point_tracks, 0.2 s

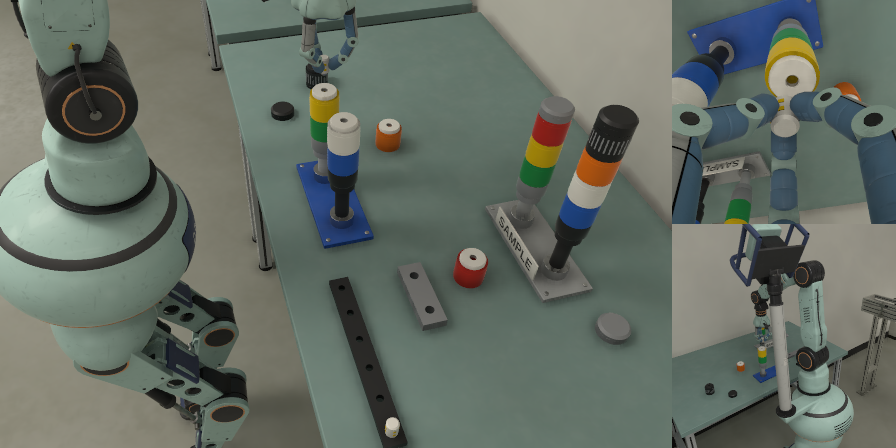R -20 -261 987, -1 70 72, 51 -61 60, 10, tips 0 -12 145, 12 6 145, -12 7 145. Base. Camera 804, 1 -69 -73
0: (322.5, -12.4, 0.901)
1: (317.5, 64.6, 0.978)
2: (327.4, 56.0, 0.996)
3: (0.000, -0.012, 0.145)
4: (0.012, 0.006, 0.145)
5: (-0.012, 0.007, 0.145)
base: (0.000, 0.000, 0.000)

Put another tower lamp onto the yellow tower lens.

0: (323.1, -6.7, 0.910)
1: (315.0, 71.7, 0.982)
2: (331.3, 57.1, 1.012)
3: (0.000, 0.016, 0.125)
4: (-0.024, -0.014, 0.112)
5: (0.023, -0.013, 0.113)
